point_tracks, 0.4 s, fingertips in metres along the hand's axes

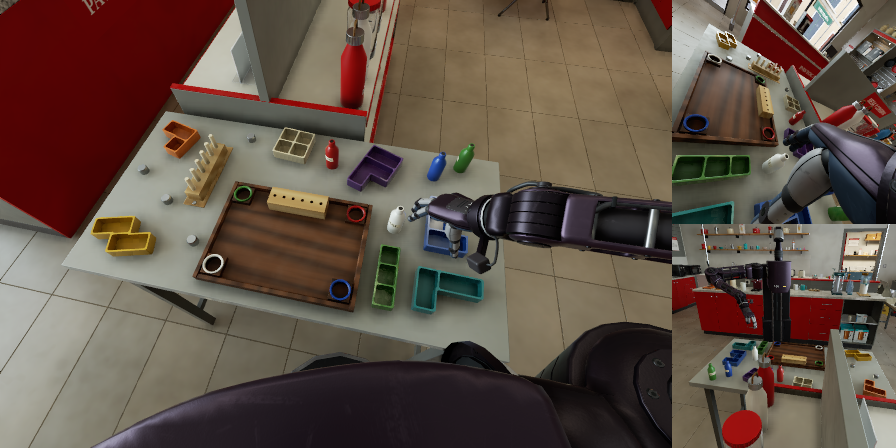R 179 18 567, 0 48 87, -62 -69 38, 81, tips 13 -11 103, 20 89 104, 5 89 105, -8 34 56, -18 32 50. Base. Camera 700, 0 -48 -88
0: (454.8, 196.1, 0.462)
1: (453.6, 252.6, 0.548)
2: (412.9, 214.3, 0.586)
3 thumb: (0.013, -0.011, 0.103)
4 index: (0.020, 0.089, 0.104)
5 middle: (0.005, 0.089, 0.105)
6 ring: (-0.008, 0.034, 0.056)
7 little: (-0.018, 0.032, 0.050)
base: (0.000, 0.000, 0.000)

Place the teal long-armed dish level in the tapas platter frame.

0: (472.9, 219.4, 0.482)
1: (459.0, 275.4, 0.563)
2: (438.9, 227.8, 0.611)
3 thumb: (0.013, -0.010, 0.103)
6 ring: (-0.009, 0.034, 0.056)
7 little: (-0.018, 0.032, 0.051)
